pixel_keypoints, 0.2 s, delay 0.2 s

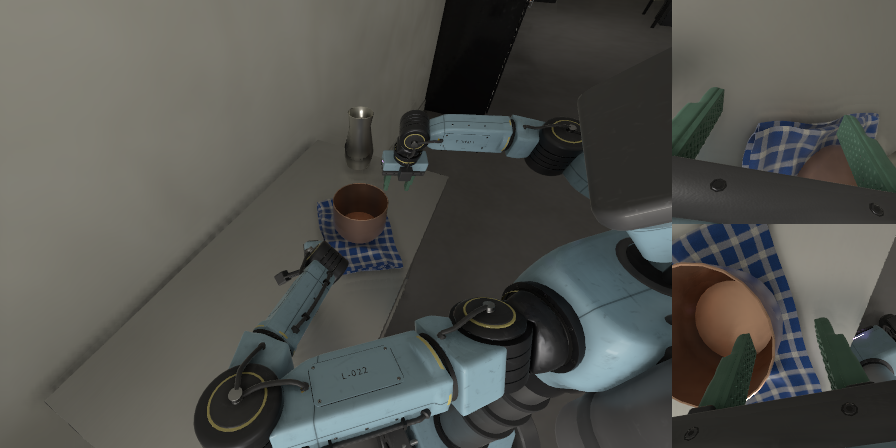R 175 -111 871, -2 49 87, 100 1 2, 50. L -68 115 792, -23 17 96, -10 -98 15, 94. Camera 743, -1 -68 -73

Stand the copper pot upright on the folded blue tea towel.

R587385482562428487592431481 L481560500
